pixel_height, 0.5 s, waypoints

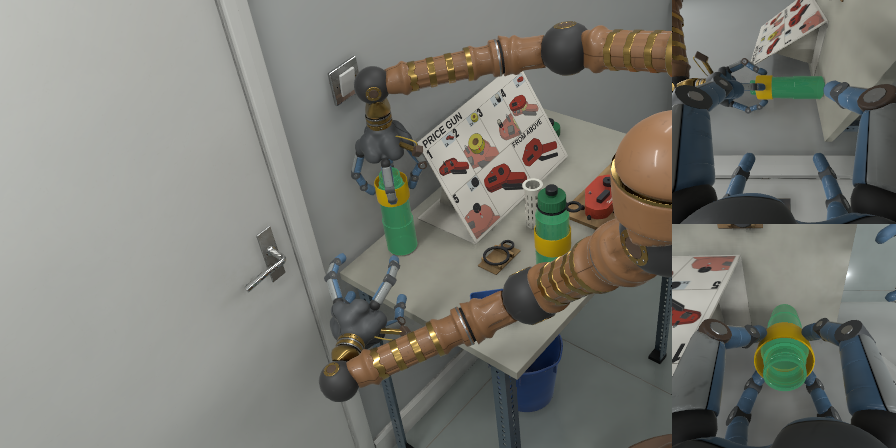R -92 1162 1504, 0 100 0, -100 0 1, 74, tips 0 -47 179, 47 0 179, 0 47 179, -46 0 179. L -162 1235 1263, 27 0 96, 68 71 -19, 149, tips 0 85 179, 85 0 179, 0 -84 178, -85 0 179. Base. Camera 1363, -13 64 76, 98 19 0

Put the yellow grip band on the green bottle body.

R392189187500500500486t500507498i489500497m501489497r510500498 L370280127500500500501t500500499i500500500m500500500r500500500 B500500500
